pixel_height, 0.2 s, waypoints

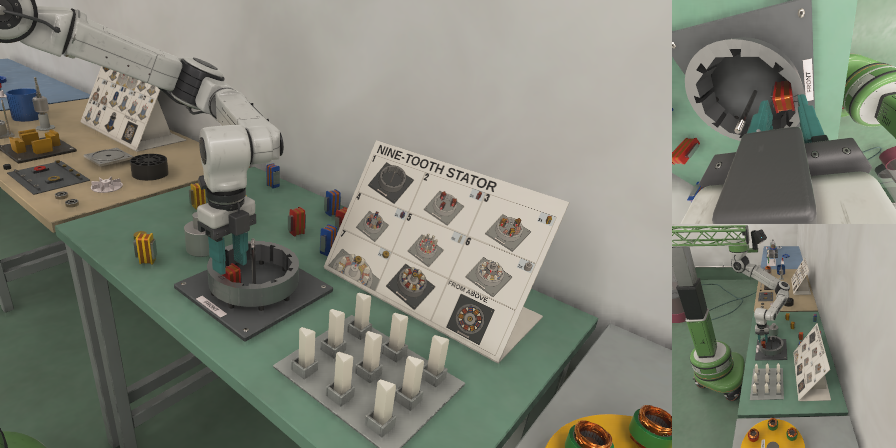R -174 523 838, 0 100 0, -68 0 -73, 39. Base. Camera 616, 2 46 89, 100 -5 0

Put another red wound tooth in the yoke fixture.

R230240135500499500500 B500500500
